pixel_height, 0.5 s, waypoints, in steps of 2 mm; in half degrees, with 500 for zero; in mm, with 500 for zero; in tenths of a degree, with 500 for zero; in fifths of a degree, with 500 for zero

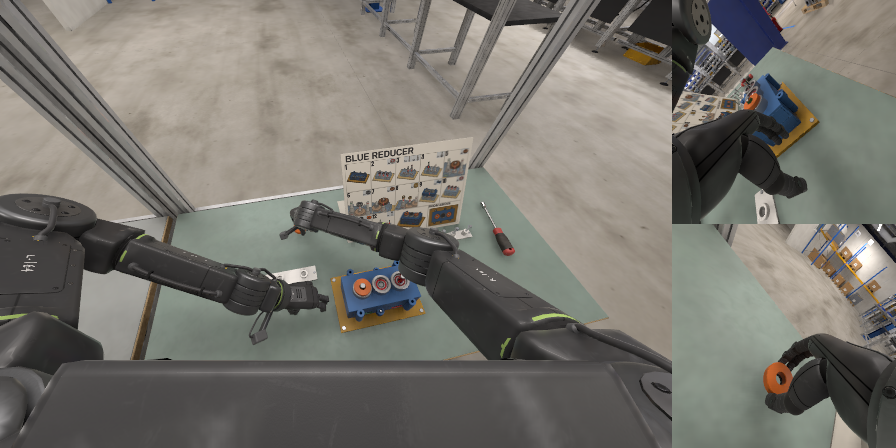R -122 642 416, 0 100 0, -45 0 89, 38, tips 13 15 104, 20 66 105, 5 66 105, -9 34 48, -18 34 44. L -69 597 139, 0 100 0, -98 0 -21, 55, tips 13 -5 104, 20 -73 105, 5 -73 105, -8 -34 55, -18 -33 50. Base. Head 0 56. Camera 1550, 0 83 56, 100 0 0

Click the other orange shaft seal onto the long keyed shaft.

R292236502500500500485t501512498i499494499m500494499r500500499l500500500 L253277476500439500499t500500500i500500500m500500500r500500500l500500500 B500500500 E499500
